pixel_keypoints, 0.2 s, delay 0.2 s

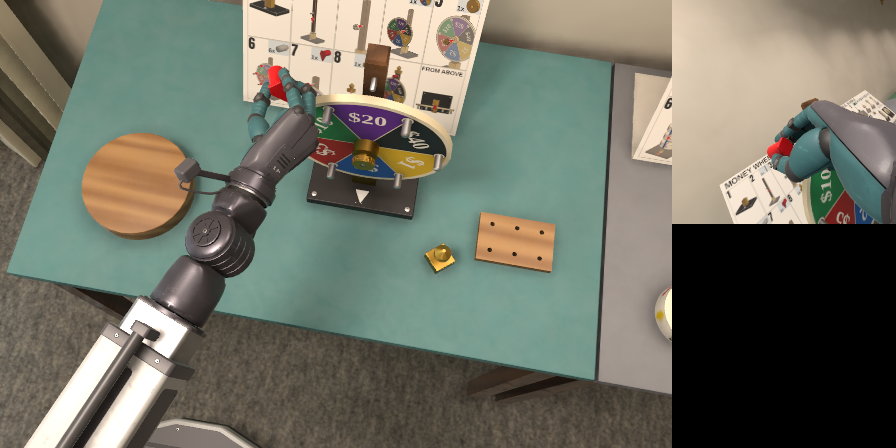R -78 -184 859, -15 -81 57, 89 -36 -29, 14, tips 14 34 122, 24 64 123, 6 62 122, -8 28 64, -17 31 57. Base. Camera 1131, 0 -32 -95

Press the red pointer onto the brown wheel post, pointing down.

R481442495473325474489321480t501518493i498492498m500491496r500500499l500500501 B500500500
